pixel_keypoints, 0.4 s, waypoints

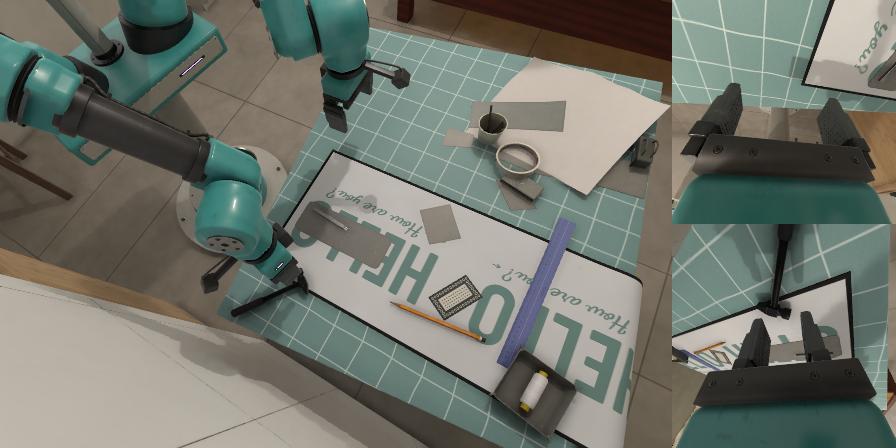R -98 80 658, 27 46 85, -67 -55 51, 40. L 30 -238 716, 12 38 92, -50 82 -27, 94. Camera 690, -13 -38 -92

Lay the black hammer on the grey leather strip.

R416556472445606493434563484 L508251500499356499528291501
